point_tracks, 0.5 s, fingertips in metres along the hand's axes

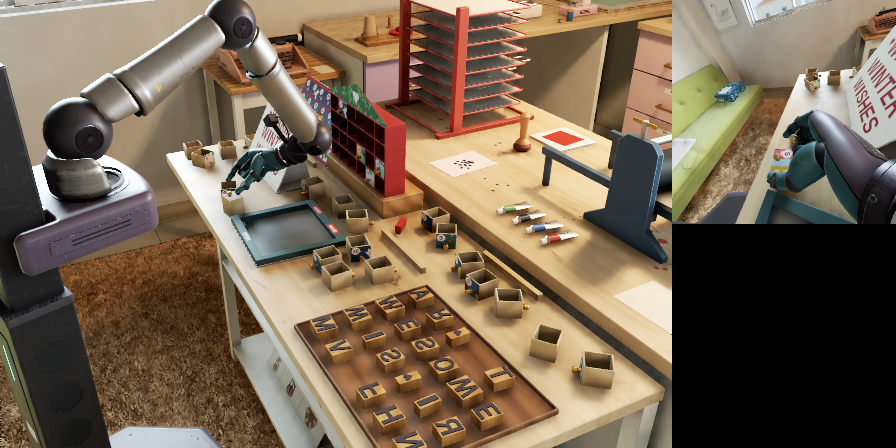R -243 -98 1649, -68 73 3, -42 -42 80, 39, tips 15 10 124, 15 84 125, 7 44 74, -10 41 65, -22 40 59. Base. Camera 788, -3 -87 -49
0: (267.6, 145.5, 1.645)
1: (237.6, 187.0, 1.625)
2: (230.3, 177.8, 1.672)
3 thumb: (0.015, 0.010, 0.124)
4 index: (0.015, 0.084, 0.125)
5 middle: (0.007, 0.044, 0.074)
6 ring: (-0.010, 0.041, 0.065)
7 little: (-0.022, 0.040, 0.059)
base: (0.000, 0.000, 0.000)

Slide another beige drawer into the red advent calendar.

0: (266.9, 148.4, 1.655)
1: (238.7, 190.4, 1.632)
2: (229.8, 181.3, 1.677)
3 thumb: (0.014, 0.010, 0.124)
4 index: (0.015, 0.083, 0.125)
5 middle: (0.007, 0.043, 0.073)
7 little: (-0.021, 0.039, 0.058)
